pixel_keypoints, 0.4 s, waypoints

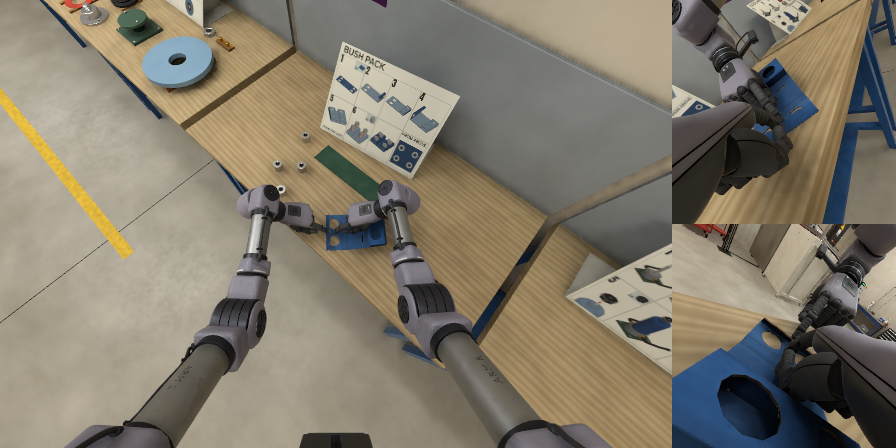R 62 18 887, -15 37 92, -99 -2 -16, 0, tips 33 78 94, 27 111 121, 5 40 64, -11 37 58, -27 36 54. L -96 19 874, 15 35 92, -99 9 13, 0, tips 32 -78 95, 27 -111 121, 5 -40 64, -11 -37 58, -27 -36 54. Base. Head 0 69. Camera 831, 0 -36 -93

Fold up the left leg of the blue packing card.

R524487506519508506514508507t500500500i499486504m500500500r500500500l500499500 L462488502469508502475507502t500500500i500495498m500500500r500500501l500500500 B500500500 E500500
